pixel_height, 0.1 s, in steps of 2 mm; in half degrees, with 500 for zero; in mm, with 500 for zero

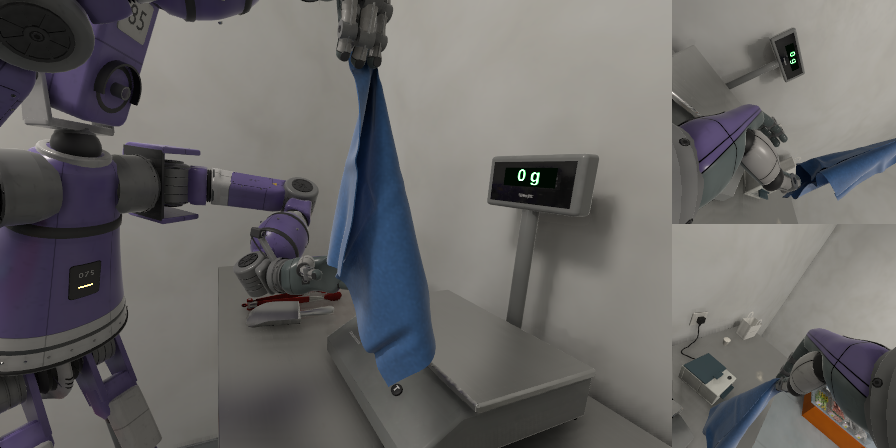R 26 -107 313, 14 96 -23, 50 -27 -82, 0, tips 14 41 125, 18 51 126, 3 48 125, -12 47 122. L 10 150 434, 32 -22 -92, -95 0 -32, 55, tips 15 -12 125, 21 -82 126, 4 -82 125, -13 -82 122. Camera 1290, 1 17 98, 100 -4 0

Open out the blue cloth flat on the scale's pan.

R367054699500500500500t503523490i501483493m502494496r500501500 L338272570500500500500t500500500i500500500m500500501r500500500
